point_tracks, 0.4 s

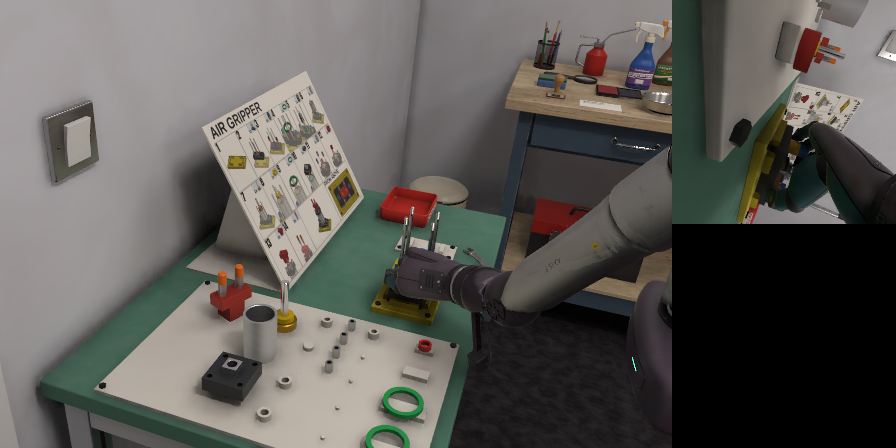R 131 86 1069, 3 -9 100, -99 -10 2, 42, tips 15 7 124, 14 84 125, 6 44 68, -9 39 60, -21 39 54. Base. Camera 588, 6 -89 -46
0: (420.4, 288.0, 0.949)
1: (431.6, 276.6, 1.068)
2: (394.7, 272.7, 1.070)
3: (0.015, 0.007, 0.124)
4: (0.014, 0.084, 0.125)
5: (0.006, 0.044, 0.068)
6: (-0.009, 0.039, 0.060)
7: (-0.021, 0.039, 0.054)
base: (0.000, 0.000, 0.000)

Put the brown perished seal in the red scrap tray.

0: (420.3, 287.3, 0.948)
1: (431.9, 275.1, 1.066)
2: (394.8, 271.4, 1.068)
6: (-0.010, 0.039, 0.060)
